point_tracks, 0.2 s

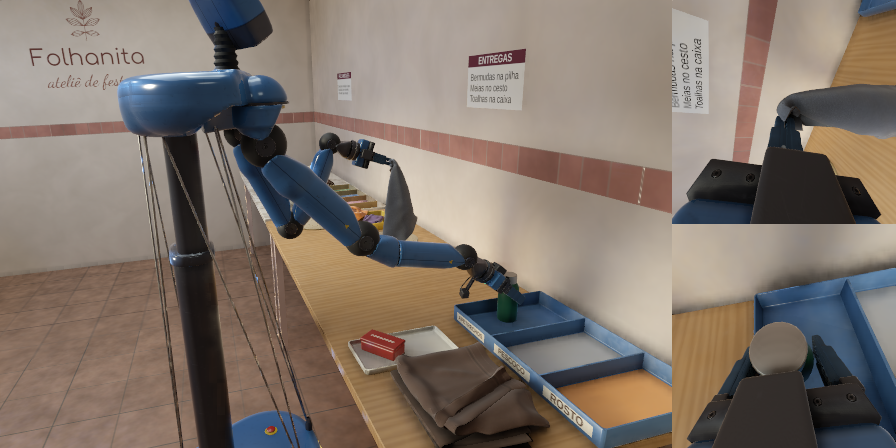R 541 214 1473, 76 53 39, 29 26 -92, 77. L 187 -223 1705, 93 24 27, -28 95 11, 2. Base. Camera 720, -4 -96 -28
0: (485.6, 273.3, 1.427)
1: (500.5, 286.3, 1.518)
2: (520.3, 298.6, 1.429)
10: (356.4, 151.1, 1.672)
11: (386.3, 163.6, 1.706)
12: (388.2, 157.6, 1.703)
base: (0.000, 0.000, 0.000)

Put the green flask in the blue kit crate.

0: (485.7, 272.8, 1.426)
1: (499.6, 285.2, 1.523)
2: (521.6, 298.8, 1.423)
10: (356.3, 151.1, 1.673)
11: (386.4, 163.2, 1.706)
12: (388.1, 157.8, 1.704)
